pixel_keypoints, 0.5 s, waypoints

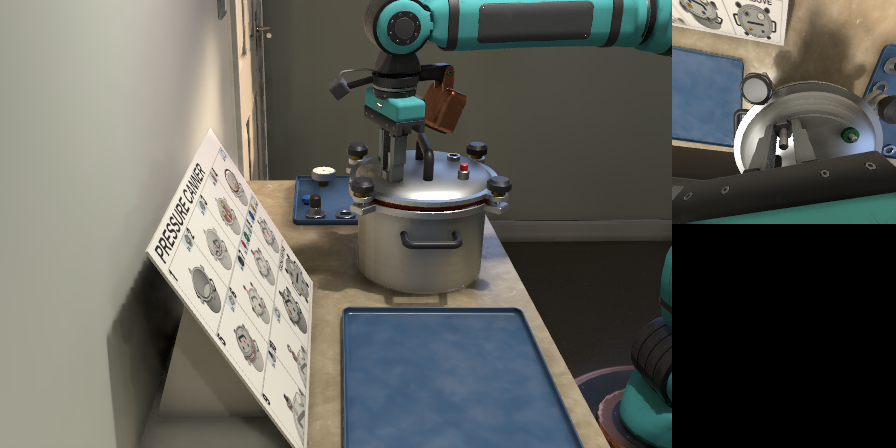R 87 -83 1155, 0 92 40, -39 -37 84, 22. Camera 1439, 0 -92 -40

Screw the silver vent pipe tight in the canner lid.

R556305500563427495545411505
